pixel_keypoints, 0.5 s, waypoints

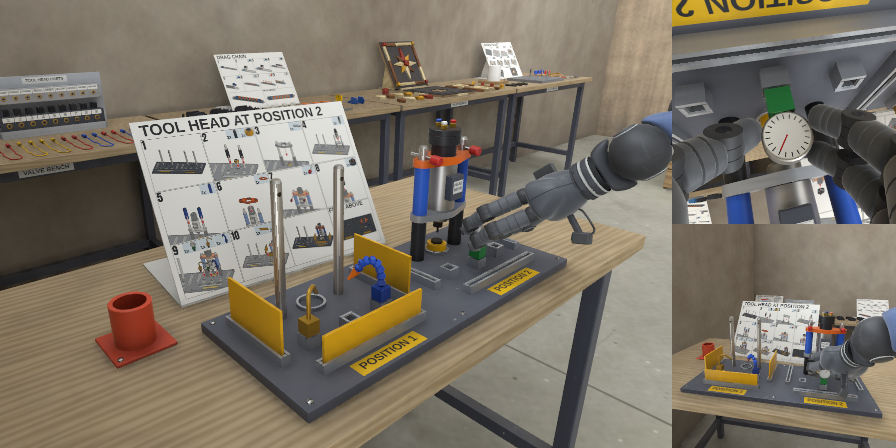R 253 18 884, -62 44 64, -72 0 -69, 33, tips 0 -28 176, 15 27 178, -15 29 178. Base. Camera 1213, 0 -93 -36

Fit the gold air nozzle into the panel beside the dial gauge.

R734413430678472443659476434t500495500i500505500m500504500 B500500500
